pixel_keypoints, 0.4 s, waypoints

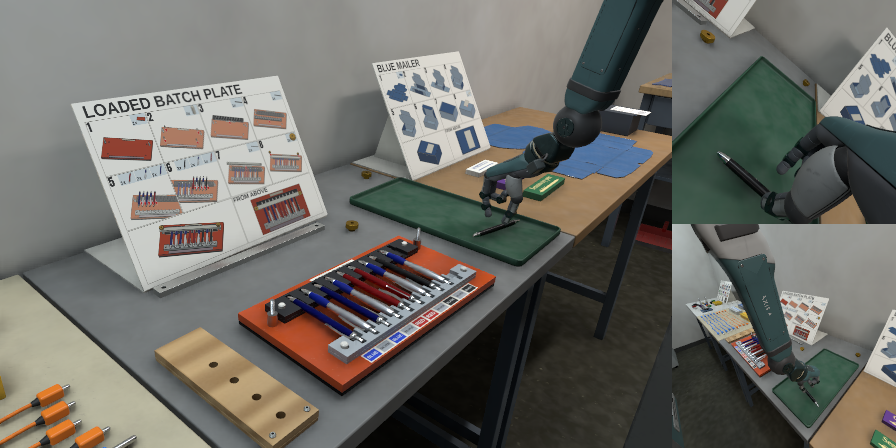R 322 -19 1074, -4 90 42, -59 -37 72, 15, tips 15 26 124, 15 68 126, 6 44 74. Base. Camera 460, 5 -90 -42

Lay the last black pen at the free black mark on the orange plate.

R672417500671507498654496502t500500500i500500500m500500500 B500500500
